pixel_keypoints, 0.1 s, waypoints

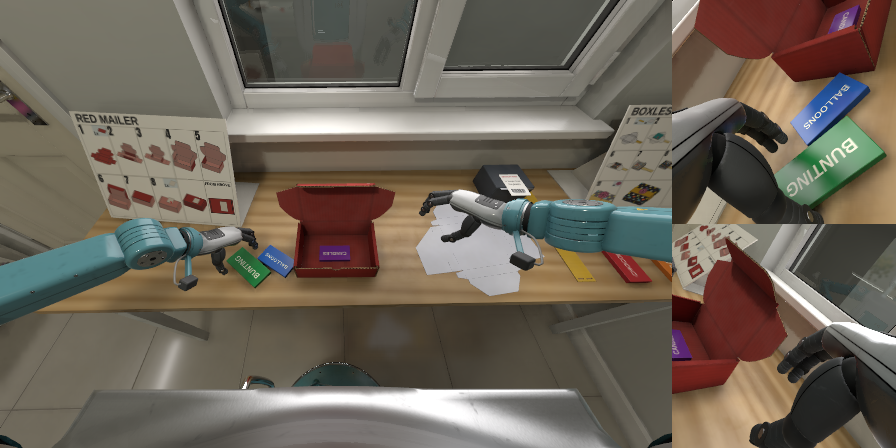R 229 0 513, -34 40 85, -55 -82 17, 60, tips 15 9 124, 21 84 125, 4 84 125. L -254 87 588, 0 58 81, -60 65 -47, 80, tips 15 0 125, 21 -94 125, 4 -94 125. Base. Head 0 54. Camera 1308, 0 -58 -81

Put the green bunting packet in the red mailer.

R644459498610522497586476499t500500500i500500500m500500500 L388519534391573533418537523t500499500i500500500m500500500 B500500500 E503500
